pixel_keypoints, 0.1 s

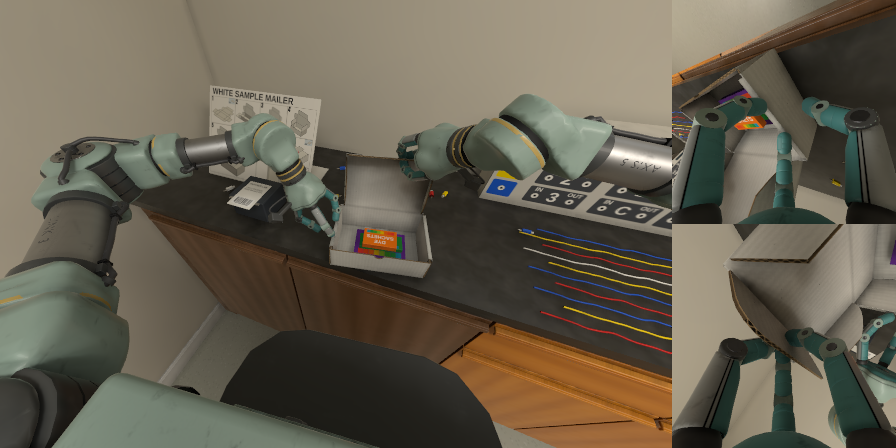R 151 -145 486, -28 -19 94, -88 43 -18, 0, tips 0 -6 145, 9 4 146, -5 2 145. L -22 3 562, 43 68 59, -88 19 43, 43, tips 0 30 147, 25 -15 146, -26 -14 146. Base. Head 13 46. Camera 486, 0 -70 -72

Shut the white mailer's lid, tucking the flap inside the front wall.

R603405549577402544554418532t500526481i464480466m533483467 L467450515479508516503501513i502504501m499502500 B500500500
